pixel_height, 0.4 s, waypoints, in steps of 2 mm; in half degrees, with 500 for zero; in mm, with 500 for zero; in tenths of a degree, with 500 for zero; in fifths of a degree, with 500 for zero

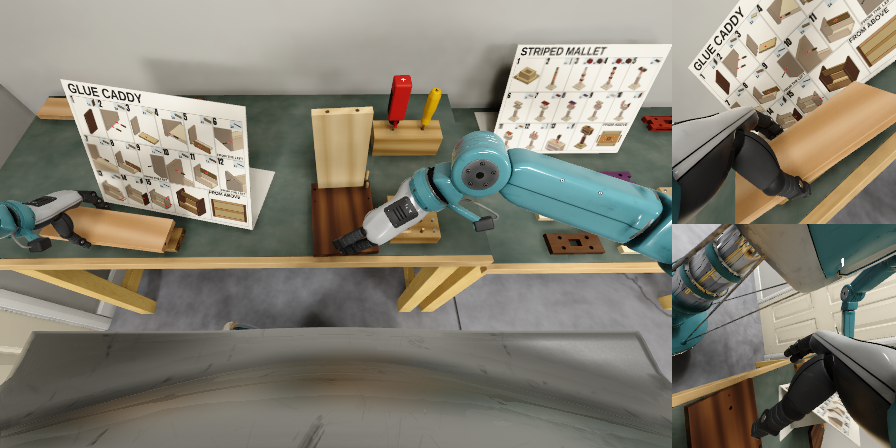R 60 478 241, -24 91 34, -82 0 -57, 96, tips 15 -12 123, 21 106 124, 4 106 125. L -544 583 307, 0 100 0, -9 0 -100, 73, tips 16 -3 125, 20 -91 126, 4 -92 125. Base. Head 0 62. Camera 1475, 0 88 47, 100 0 0

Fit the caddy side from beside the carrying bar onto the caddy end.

R368230498t500500500i500501500m500500500 L107225449499502498485t502449488i500534496m500519498 B500500500
